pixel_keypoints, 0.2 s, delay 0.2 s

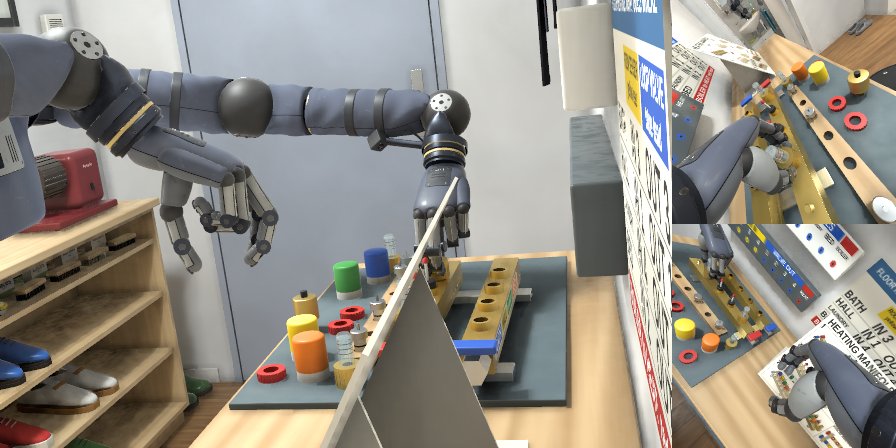R -110 30 816, 14 97 22, 99 -15 5, 40, tips 15 19 124, 24 74 125, 7 74 125, -10 40 66, -22 39 59. L 141 54 1180, 13 97 21, 29 -24 93, 25, tips 14 -27 124, 24 -67 125, 6 -66 125, -10 -43 56, -22 -42 51. Base. Camera 399, -14 -97 -21

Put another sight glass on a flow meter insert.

R365362500t500500500i500500500m500500500r500500500l500500500 L590430500593549504606561496t501505500i500495500m500496500r500500500l501501500 B500500500
